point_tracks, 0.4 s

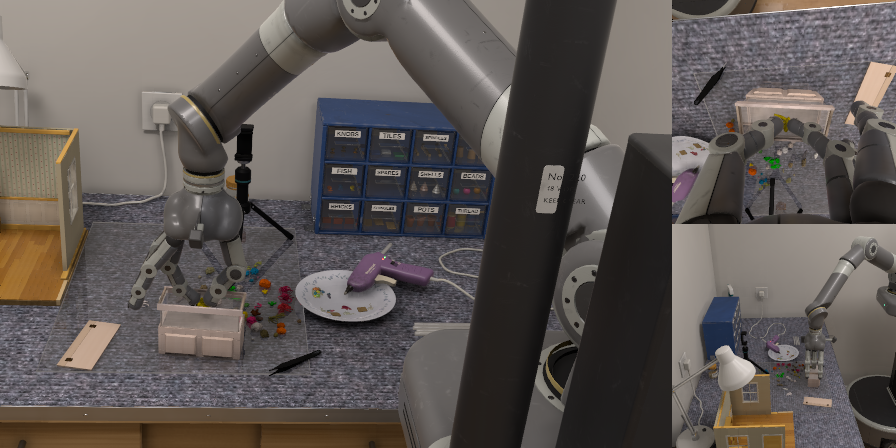R -203 105 1305, -7 90 43, -100 -8 -1, 4, tips 0 -13 176, 30 96 176, 0 15 178, -30 95 176. Camera 767, 8 -90 -43
0: (202.5, 220.7, 1.254)
1: (209.9, 292.2, 1.305)
2: (194.0, 291.0, 1.305)
3: (0.000, -0.013, 0.176)
4: (0.030, 0.096, 0.176)
5: (0.000, 0.015, 0.178)
6: (-0.030, 0.095, 0.176)

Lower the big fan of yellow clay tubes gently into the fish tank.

0: (202.5, 234.9, 1.263)
1: (208.3, 305.2, 1.315)
2: (195.3, 304.2, 1.315)
3: (0.000, -0.007, 0.173)
4: (0.030, 0.095, 0.176)
5: (0.000, 0.007, 0.175)
6: (-0.030, 0.094, 0.177)
